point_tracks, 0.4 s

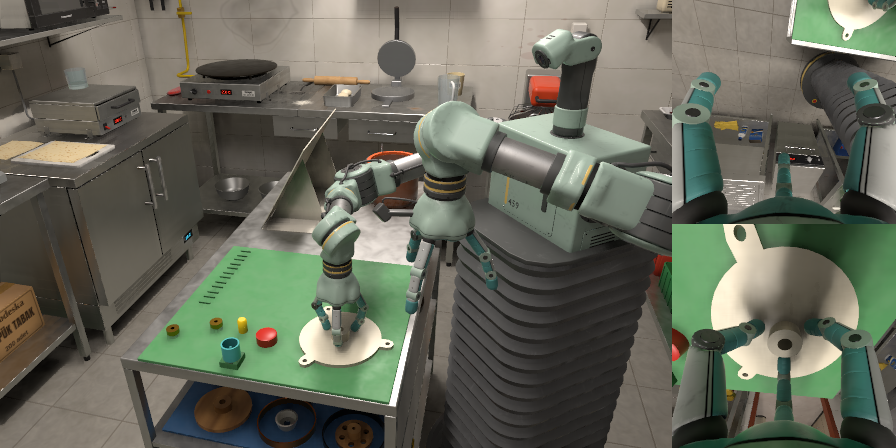R 8 229 1175, 3 89 46, 81 25 -53, 52, tips 0 -33 146, 30 17 147, -30 17 146. L 160 87 855, 3 89 46, -39 -42 82, 142, tips 0 82 147, 71 -41 147, -71 -41 147. Base. Camera 779, -3 -89 -46
0: (337.0, 282.5, 1.120)
1: (325.2, 323.3, 1.194)
2: (352.5, 334.8, 1.156)
3: (0.000, -0.033, 0.146)
4: (0.030, 0.017, 0.147)
5: (-0.030, 0.017, 0.146)
10: (441.9, 209.8, 0.799)
11: (411.1, 254.4, 0.922)
12: (467.6, 306.3, 0.789)
13: (0.000, 0.082, 0.147)
14: (0.071, -0.041, 0.147)
15: (-0.071, -0.041, 0.147)
base: (0.000, 0.000, 0.000)

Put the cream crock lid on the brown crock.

0: (337.0, 282.8, 1.119)
1: (331.0, 326.1, 1.185)
2: (346.3, 332.6, 1.164)
3: (0.000, -0.021, 0.144)
4: (0.015, 0.009, 0.143)
5: (-0.016, 0.010, 0.143)
10: (441.8, 209.9, 0.800)
11: (411.1, 254.5, 0.922)
12: (467.6, 306.4, 0.788)
